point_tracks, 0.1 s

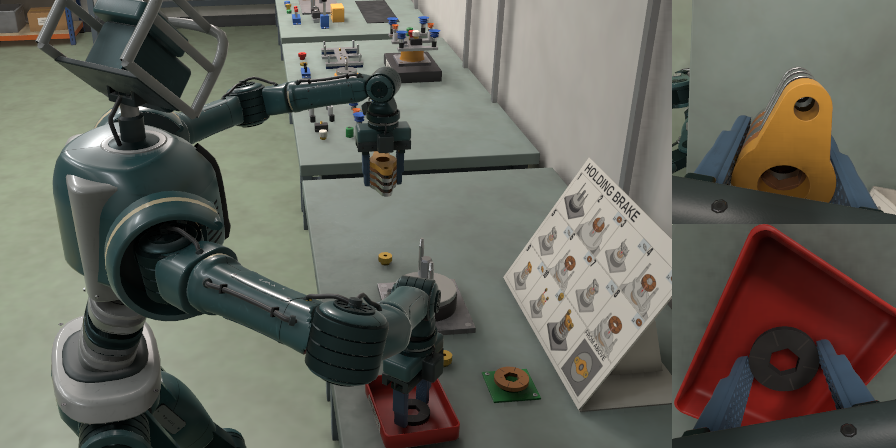R 122 295 1312, 2 89 46, 58 -38 72, 57. L 100 -97 1742, 2 89 46, 100 -6 8, 58. Base. Camera 883, -1 -89 -46
0: (413.1, 345.2, 1.257)
1: (398.5, 419.4, 1.285)
2: (422.9, 393.6, 1.340)
10: (382.2, 124.9, 1.687)
11: (399.7, 176.8, 1.745)
12: (363.7, 178.9, 1.739)
base: (0.000, 0.000, 0.000)

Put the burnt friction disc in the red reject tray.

0: (412.7, 345.6, 1.256)
1: (399.7, 418.2, 1.287)
2: (421.0, 395.7, 1.335)
10: (381.9, 123.6, 1.685)
11: (397.3, 175.7, 1.743)
12: (365.9, 177.6, 1.738)
